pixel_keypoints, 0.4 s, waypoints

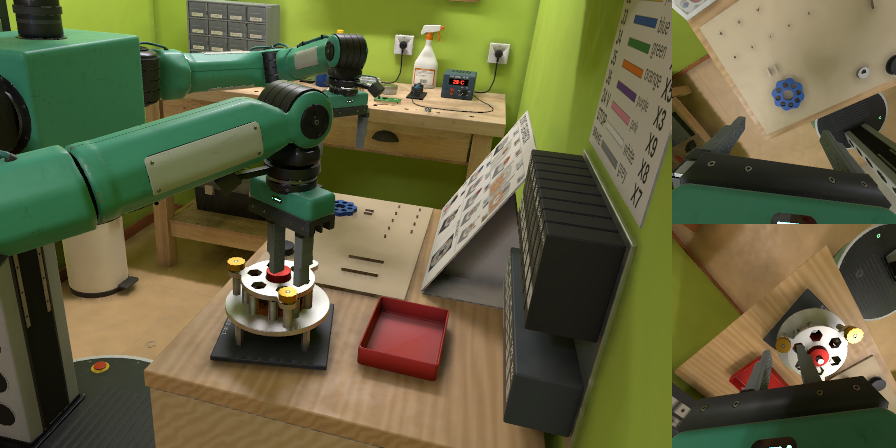R -63 61 732, -6 91 40, -74 -32 60, 36. L 9 -179 1256, -6 91 41, -79 20 -58, 110. Camera 503, 6 -91 -41

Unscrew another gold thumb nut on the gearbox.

R454458508466594507437571507 L506303500
